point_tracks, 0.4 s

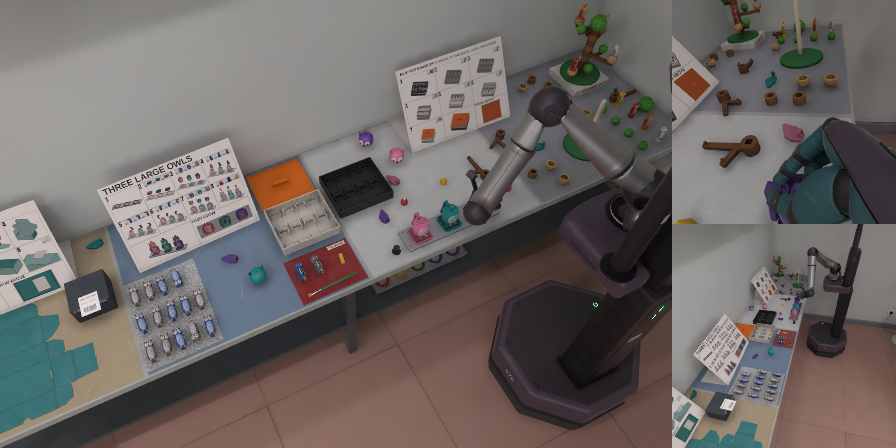R 461 -106 1824, -21 -12 97, 94 -30 17, 0, tips 16 37 124, 16 55 126, 6 44 66, -10 41 58, -21 40 53. Base. Camera 1526, -5 -58 -81
0: (495.5, 192.7, 1.708)
1: (474.7, 191.1, 1.822)
2: (480.2, 189.3, 1.826)
3: (0.016, 0.037, 0.124)
4: (0.016, 0.055, 0.126)
5: (0.006, 0.044, 0.066)
6: (-0.010, 0.041, 0.058)
7: (-0.021, 0.040, 0.053)
base: (0.000, 0.000, 0.000)

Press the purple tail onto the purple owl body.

0: (495.6, 191.8, 1.704)
1: (474.3, 190.4, 1.819)
2: (480.8, 188.4, 1.822)
3: (0.016, 0.032, 0.124)
4: (0.016, 0.060, 0.126)
5: (0.006, 0.044, 0.065)
